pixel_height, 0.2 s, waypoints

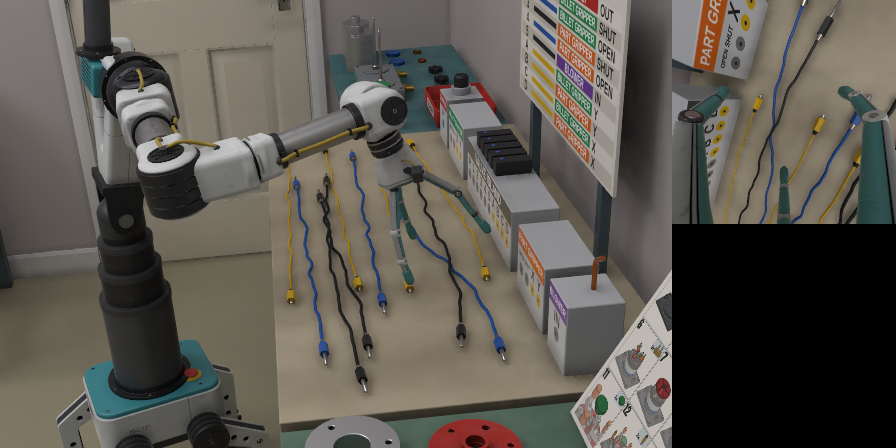R 128 797 1482, 37 93 -4, -92 38 9, 175, tips 0 -96 200, 83 48 199, -83 48 199. Base. Camera 877, -3 45 89, 100 6 0

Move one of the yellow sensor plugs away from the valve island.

R436246078500500502498t500504500i496497500m504497500 B500500500
